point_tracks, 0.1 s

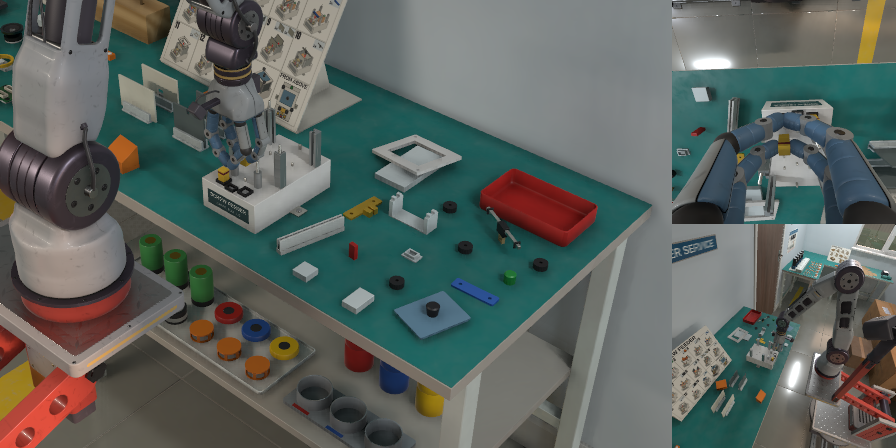R -163 -111 1760, -1 80 60, -75 -41 52, 0, tips 18 -6 144, 18 5 143, -18 12 146, -18 -12 146. Base. Camera 1100, 2 -80 -59
0: (233.1, 92.7, 1.688)
1: (240.8, 158.0, 1.755)
2: (232.4, 153.5, 1.765)
3: (0.018, -0.006, 0.144)
4: (0.018, 0.005, 0.143)
5: (-0.018, 0.012, 0.146)
6: (-0.018, -0.012, 0.146)
base: (0.000, 0.000, 0.000)

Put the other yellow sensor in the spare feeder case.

0: (231.7, 113.5, 1.704)
1: (239.4, 177.4, 1.771)
2: (230.9, 172.8, 1.782)
3: (0.018, 0.004, 0.139)
4: (0.018, -0.008, 0.136)
5: (-0.018, -0.011, 0.135)
6: (-0.018, 0.012, 0.135)
